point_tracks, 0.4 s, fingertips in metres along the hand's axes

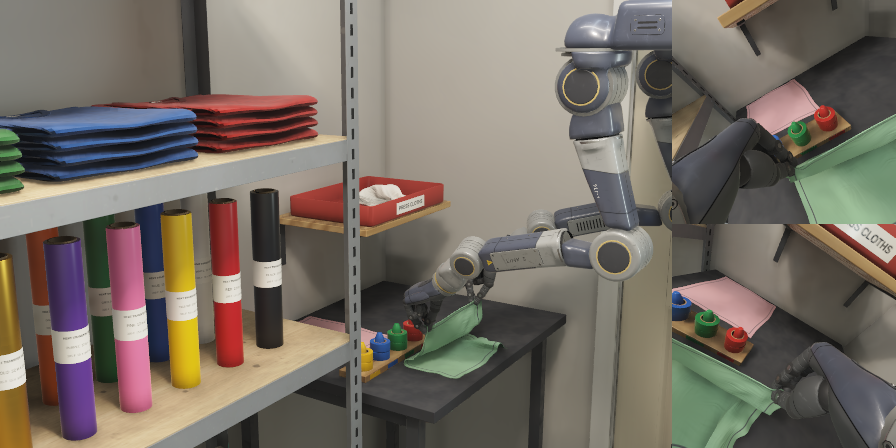R 333 179 2008, -19 97 18, -79 -26 56, 0, tips 18 40 124, 24 51 126, 7 46 125, -10 43 56, -22 42 51. L 198 221 1835, 5 90 44, 80 23 -56, 0, tips 16 -43 125, 25 -50 125, 3 -45 124, -10 -43 56, -22 -42 51. Base. Camera 1490, -2 -97 -22
0: (485.1, 249.7, 1.987)
1: (477.5, 298.9, 2.003)
2: (470.2, 296.3, 2.014)
3 thumb: (0.018, 0.040, 0.124)
4 index: (0.024, 0.051, 0.126)
5 middle: (0.007, 0.046, 0.125)
6 ring: (-0.010, 0.043, 0.056)
7 little: (-0.022, 0.042, 0.051)
10: (424.8, 276.3, 1.782)
11: (429.0, 325.3, 1.829)
12: (421.2, 322.6, 1.841)
13 thumb: (0.016, -0.043, 0.125)
14 index: (0.025, -0.050, 0.125)
15 middle: (0.003, -0.045, 0.124)
16 ring: (-0.010, -0.043, 0.056)
17 little: (-0.022, -0.042, 0.051)
base: (0.000, 0.000, 0.000)

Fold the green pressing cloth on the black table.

0: (500.8, 263.1, 1.956)
1: (487.7, 311.0, 1.982)
2: (480.5, 307.4, 1.992)
3 thumb: (0.017, 0.058, 0.117)
4 index: (0.021, 0.040, 0.122)
5 middle: (0.005, 0.038, 0.121)
6 ring: (-0.010, 0.044, 0.056)
7 little: (-0.021, 0.042, 0.051)
10: (441.7, 289.8, 1.763)
11: (440.7, 338.2, 1.814)
12: (432.8, 334.6, 1.825)
13 thumb: (0.017, -0.064, 0.118)
14 index: (0.021, -0.039, 0.122)
15 middle: (0.005, -0.038, 0.121)
16 ring: (-0.011, -0.043, 0.056)
17 little: (-0.021, -0.041, 0.051)
